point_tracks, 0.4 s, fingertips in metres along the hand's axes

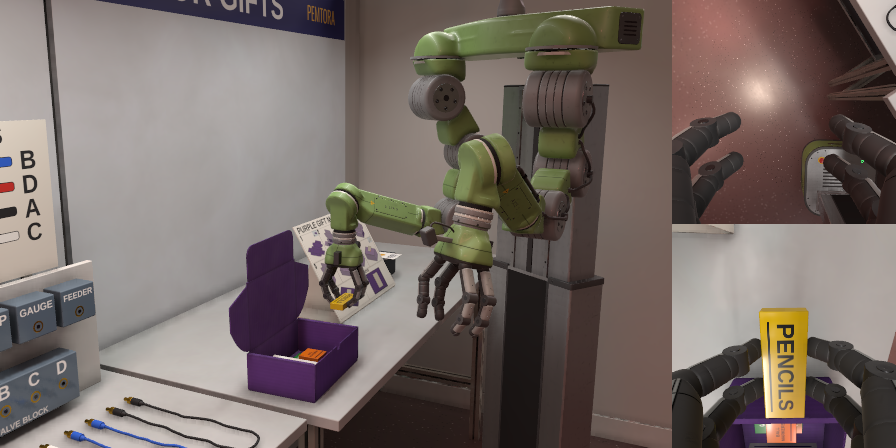R 20 192 1673, -1 98 20, 92 9 -38, 29, tips 18 -22 146, 18 23 146, -18 23 146, -18 -23 146. L 177 149 1034, -22 97 6, -48 -17 86, 70, tips 19 43 147, 18 -42 147, -18 -43 147, -18 43 147. Base. Camera 635, 0 -98 -20
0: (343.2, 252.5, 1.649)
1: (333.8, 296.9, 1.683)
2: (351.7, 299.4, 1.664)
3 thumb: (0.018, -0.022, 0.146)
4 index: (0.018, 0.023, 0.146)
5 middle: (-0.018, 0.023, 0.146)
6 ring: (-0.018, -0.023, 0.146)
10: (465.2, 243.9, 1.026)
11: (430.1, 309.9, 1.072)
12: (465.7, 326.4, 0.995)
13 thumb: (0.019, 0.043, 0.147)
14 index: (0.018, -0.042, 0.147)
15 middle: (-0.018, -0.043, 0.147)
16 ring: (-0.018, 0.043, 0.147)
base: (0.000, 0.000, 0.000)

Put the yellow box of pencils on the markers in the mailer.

0: (337.2, 260.6, 1.547)
1: (330.7, 308.3, 1.577)
2: (344.0, 310.1, 1.564)
3 thumb: (0.018, -0.011, 0.142)
4 index: (0.018, 0.007, 0.141)
5 middle: (-0.018, 0.007, 0.141)
6 ring: (-0.018, -0.007, 0.141)
10: (464.5, 244.1, 1.026)
11: (429.4, 310.2, 1.072)
12: (465.0, 326.7, 0.995)
13 thumb: (0.019, 0.044, 0.146)
14 index: (0.018, -0.043, 0.147)
15 middle: (-0.018, -0.042, 0.147)
16 ring: (-0.018, 0.042, 0.147)
